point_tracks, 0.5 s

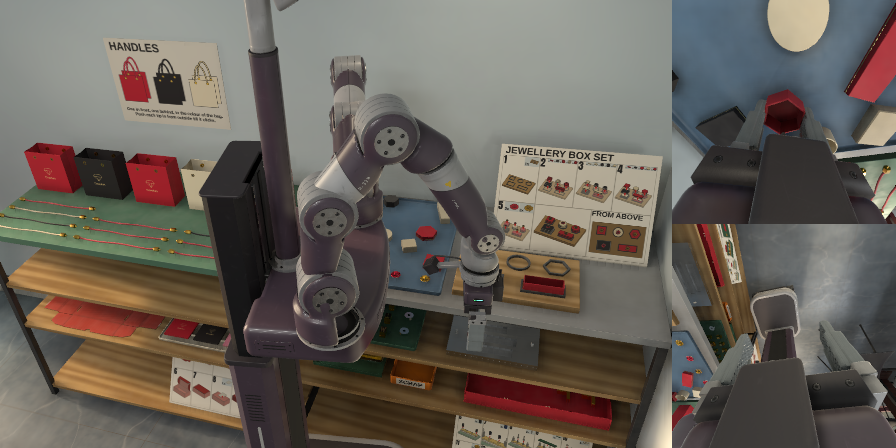R 268 198 1222, 6 82 57, -15 57 -81, 94. L 58 -18 1932, 5 82 57, -64 46 -61, 48. Base. Camera 1122, -6 -82 -57
0: (477.2, 276.8, 1.154)
1: (472.0, 304.8, 1.268)
2: (473.6, 345.8, 1.176)
10: (352.3, 183.7, 1.864)
11: (346.7, 222.2, 1.911)
12: (360.6, 212.0, 1.953)
base: (0.000, 0.000, 0.000)

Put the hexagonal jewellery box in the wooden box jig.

0: (477.1, 276.9, 1.154)
1: (471.9, 304.9, 1.268)
2: (473.5, 345.9, 1.176)
10: (365.4, 172.4, 1.818)
11: (360.0, 211.9, 1.867)
12: (372.5, 202.2, 1.906)
